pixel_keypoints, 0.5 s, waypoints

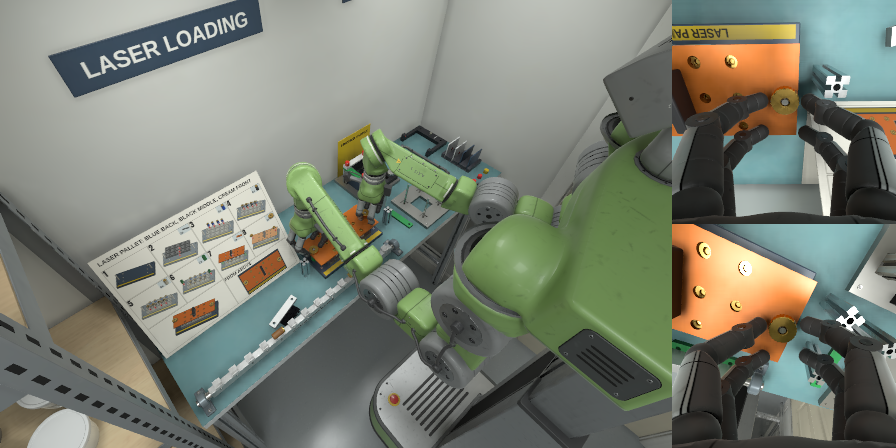R 103 -33 1079, -1 63 78, 40 -71 58, 31, tips 19 -24 147, 18 23 146, -18 23 147, -18 -23 146. L -74 59 1003, 0 62 78, -77 50 -40, 31, tips 19 23 146, 18 -23 146, -18 -24 146, -18 24 147. Base. Camera 874, 0 -62 -78

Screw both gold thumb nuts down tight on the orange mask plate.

R537440501531493497535471504t500499500i500500500m500500500r500500500 L471489500465537498481521501t500500500i500500500m500500500r500500500 B500500500
